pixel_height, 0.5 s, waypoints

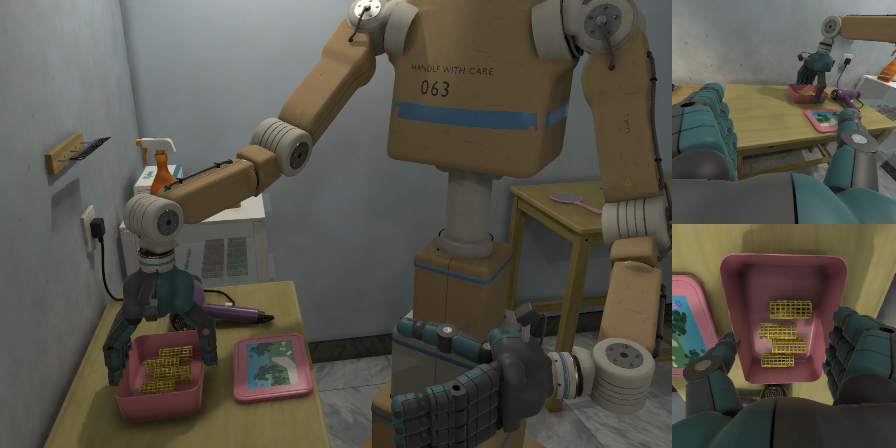R -317 568 824, -5 100 -2, -98 -5 -17, 130, tips 0 -79 182, 43 77 184, 14 77 184, -14 77 184, -43 77 184. L 100 457 613, -99 8 13, 12 -16 98, 156, tips 0 97 180, 43 -94 184, 14 -94 184, -14 -94 184, -43 -94 184. Camera 626, 0 36 93, 100 1 0

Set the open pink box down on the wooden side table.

R164354061500500499507t500496500i500504500m500504500r500504500l500504500 L411374170t500500500i500500500m500500500r500500500l500500500
